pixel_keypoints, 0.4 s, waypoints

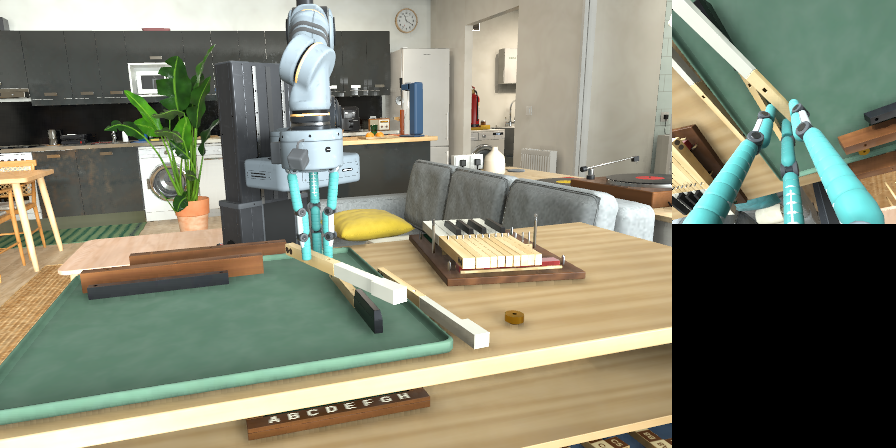R -32 43 834, 4 98 21, -85 15 -51, 25. Base. Camera 303, -4 -98 -21

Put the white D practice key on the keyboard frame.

R503408524511509528500515522 B500500500
